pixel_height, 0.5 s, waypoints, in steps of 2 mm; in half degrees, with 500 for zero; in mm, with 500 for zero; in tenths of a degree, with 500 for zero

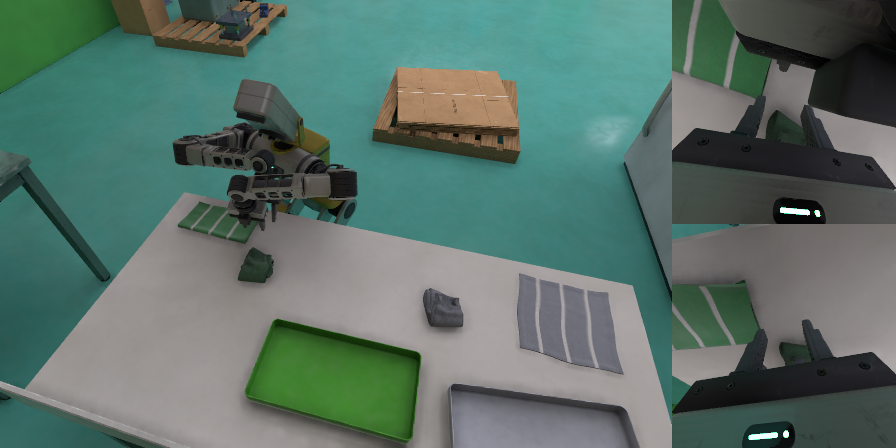R -245 943 899, -7 98 -20, 98 3 -19, 50. L -274 928 846, 0 98 21, 98 4 -18, 50. Base. Camera 1822, 0 74 68, 100 0 0

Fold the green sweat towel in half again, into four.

R264216440500501500500 L253224447 B500500431
